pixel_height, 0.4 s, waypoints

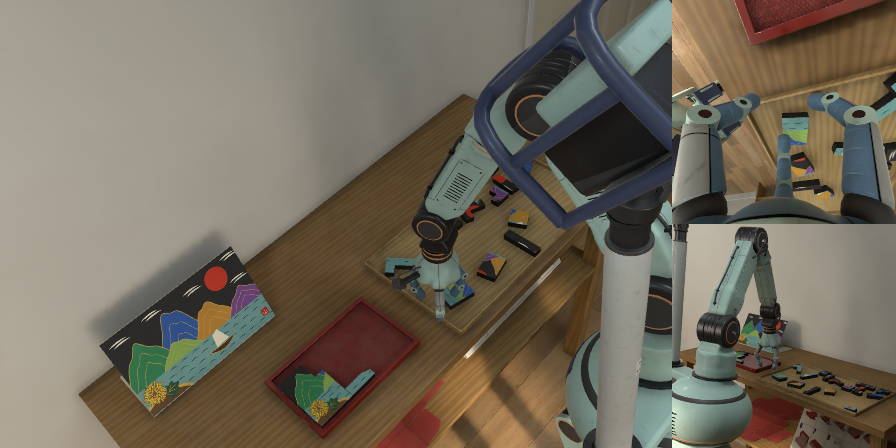R 61 1159 846, -1 100 -1, 3 1 100, 62, tips 0 -39 147, 33 19 147, -34 20 147. Base. Camera 1221, -10 73 68, 99 13 0

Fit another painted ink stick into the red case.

R456284050501494499499t500500500i500500500m500500500 B500500500
